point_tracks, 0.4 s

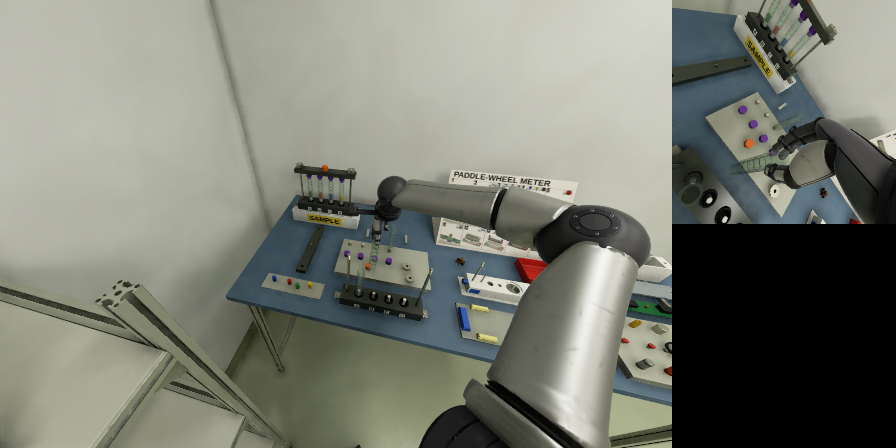R 119 43 653, -3 89 45, 12 -45 89, 15, tips 13 24 105, 20 52 105, 5 52 105, -8 36 47. Base. Head -24 40. Camera 1508, 0 -77 -64
0: (380.8, 199.1, 0.599)
1: (376.0, 240.9, 0.638)
2: (375.5, 234.8, 0.669)
3: (0.013, 0.024, 0.105)
4: (0.020, 0.052, 0.105)
5: (0.005, 0.052, 0.105)
6: (-0.008, 0.036, 0.047)
base: (0.000, 0.000, 0.000)
head: (-0.420, 0.696)

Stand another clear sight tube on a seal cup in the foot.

0: (383.5, 217.1, 0.592)
1: (378.4, 258.4, 0.628)
2: (378.1, 254.9, 0.646)
3: (0.013, 0.034, 0.102)
4: (0.020, 0.048, 0.104)
5: (0.005, 0.045, 0.103)
6: (-0.008, 0.037, 0.047)
